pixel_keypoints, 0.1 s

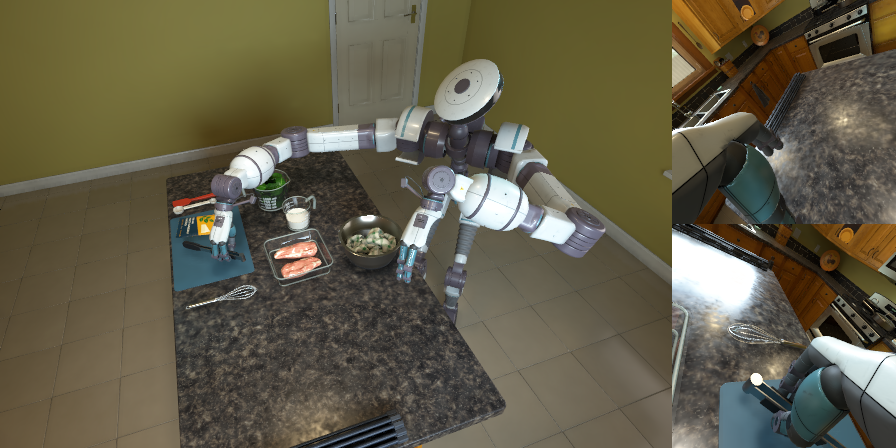R -397 111 1574, 3 75 66, -31 63 -71, 15, tips 22 37 153, 29 73 154, 6 72 154. L 223 106 1277, 3 76 65, 44 -59 67, 119, tips 22 14 152, 30 -130 154, 6 -130 154. Camera 1156, -3 -76 -65

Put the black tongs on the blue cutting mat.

R385508502393542498391547505t504530490i500480492m501489495 L577507500580530500565575500
